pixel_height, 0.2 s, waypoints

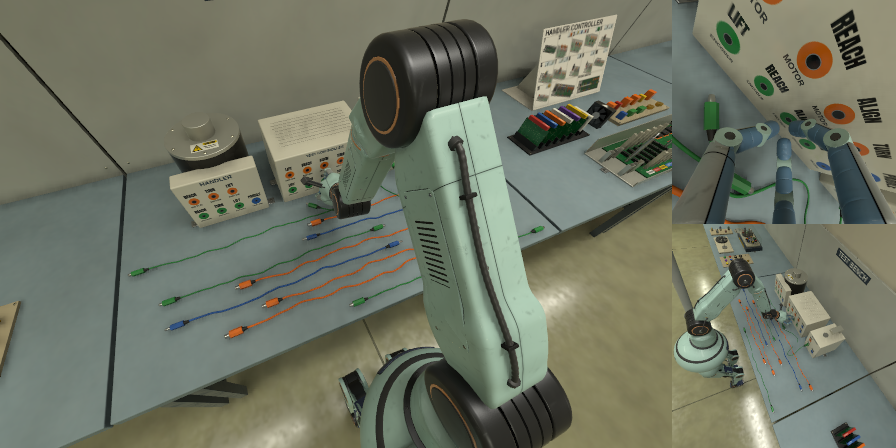R -26 607 578, -24 59 77, 74 -40 54, 14, tips 0 -15 146, 13 8 147, -13 8 147. Base. Head -22 55. Camera 669, 0 82 57, 100 0 0

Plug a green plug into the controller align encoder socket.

R327185062499489500506t500497500i503501500m497501499 B500500500
